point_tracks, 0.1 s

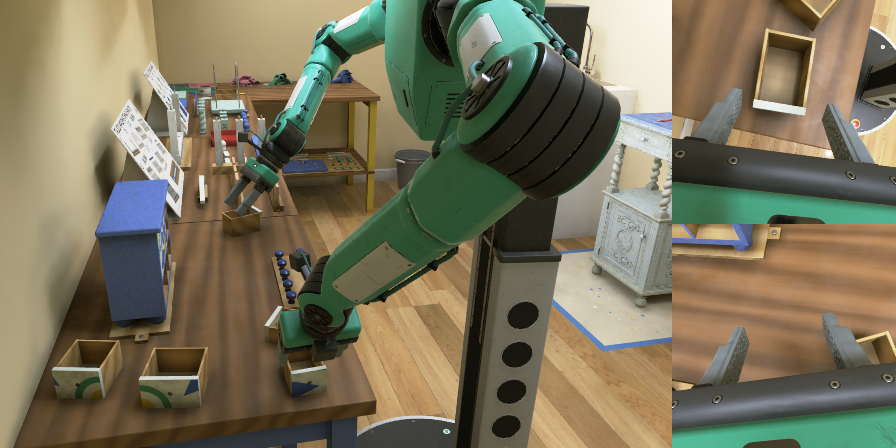R -247 -46 1434, -61 79 -3, -48 -33 81, 72. L -40 204 923, -17 57 81, 96 -10 27, 79. Base. Camera 625, 1 -92 -39
0: (264.5, 165.9, 1.438)
1: (240.8, 210.3, 1.397)
2: (228.2, 198.7, 1.472)
10: (320.7, 319.2, 0.826)
11: (339.5, 347.3, 0.936)
12: (278.8, 357.5, 0.910)
base: (0.000, 0.000, 0.000)

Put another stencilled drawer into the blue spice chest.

0: (269.6, 164.1, 1.481)
1: (247.7, 207.1, 1.434)
2: (232.7, 195.6, 1.511)
10: (320.6, 319.4, 0.826)
11: (339.5, 347.4, 0.936)
12: (278.7, 357.6, 0.909)
